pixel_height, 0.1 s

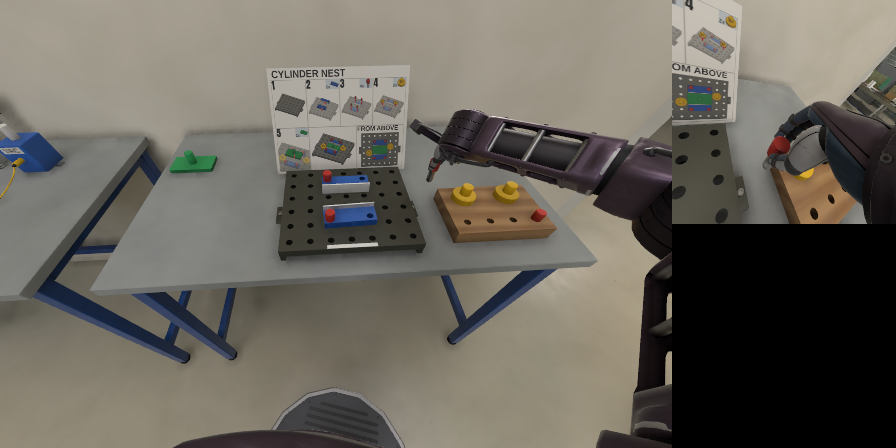R 240 359 497, -12 95 30, 65 -15 74, 17, tips 13 23 104, 20 53 105, 5 53 105, -8 35 47, -18 35 43. Base. Camera 518, 0 76 65, 100 0 0

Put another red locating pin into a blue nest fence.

R412157159499495500485t501515496i499494498m500492497r500500500l500500501 B500500500
